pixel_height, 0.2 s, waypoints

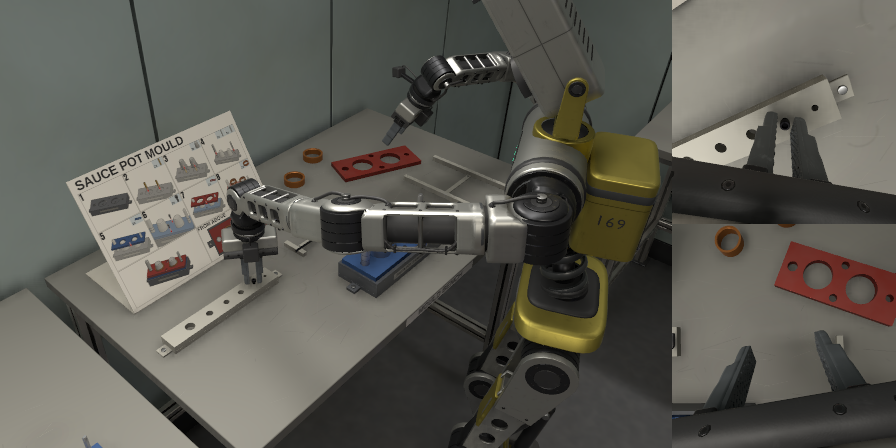R 150 760 1392, -40 88 25, 54 0 84, 60. L -174 906 1021, -1 100 0, 99 1 16, 15. Base. Camera 944, 0 60 80, 100 -1 0

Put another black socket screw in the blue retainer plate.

R394133185 L252276039500500500485 B500500500
